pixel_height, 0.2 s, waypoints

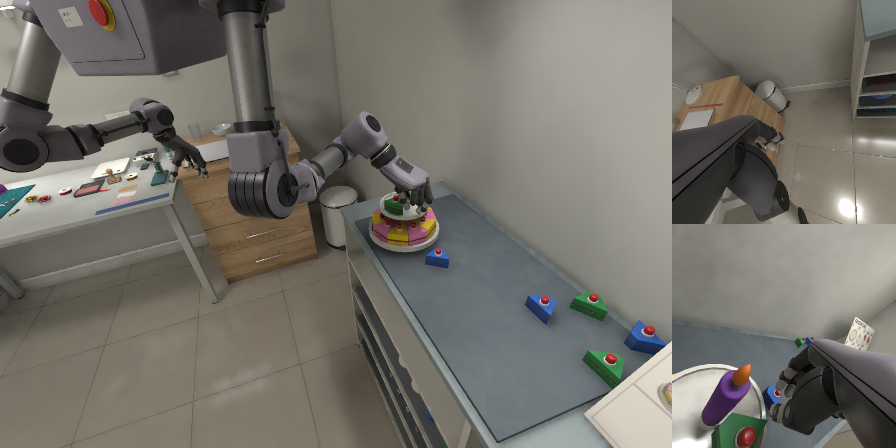R 145 451 675, 6 100 -2, 89 -6 -46, 16, tips 15 31 124, 22 63 126, 5 62 125, -11 40 66, -27 38 59. L -532 431 937, -19 94 -28, -48 -34 -81, 96, tips 15 12 123, 26 -105 124, 5 -106 125, -16 -106 122, -40 -102 103. Base. Camera 604, -6 58 81, 99 11 0

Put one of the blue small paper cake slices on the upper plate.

R426218133501514503499t500500500i500501500m500500500r500500499l500500500 L188176173500500500500 B500500500
